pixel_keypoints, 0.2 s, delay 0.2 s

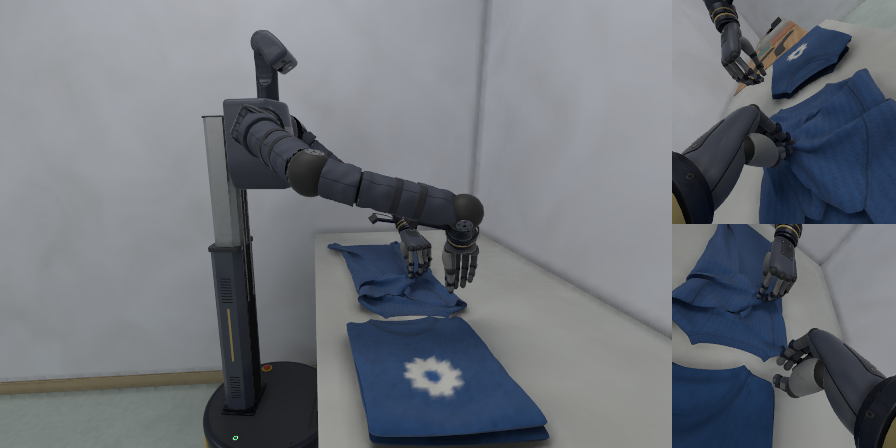R 270 143 828, 2 97 23, 32 -22 92, 14, tips 15 33 125, 21 62 125, 4 61 126, -13 62 122, -28 64 109. L 228 148 1050, 5 100 2, -19 -1 98, 0, tips 13 -40 125, 22 -51 126, 1 -51 126, -13 -47 122, -27 -49 109. Base. Camera 447, -2 -97 -23

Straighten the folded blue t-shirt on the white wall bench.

R616516500613594496613584504t500500500i500500500m500501501r500501500l500499500 L573522503574581505577582505t507461479i496523488m504512493r500500500l500500500 B500500500
